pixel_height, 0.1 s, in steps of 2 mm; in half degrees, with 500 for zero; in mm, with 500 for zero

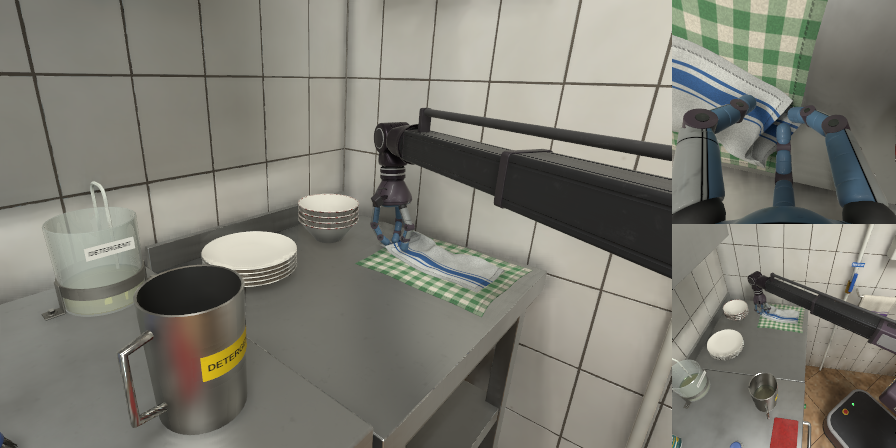R 146 379 921, 5 99 -10, -49 11 86, 32, tips 0 -44 148, 12 7 146, -12 7 147. Camera 1254, 1 35 94, 100 -2 0

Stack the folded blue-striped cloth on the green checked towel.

R392239438500500500497t500504499i500500500m500500500
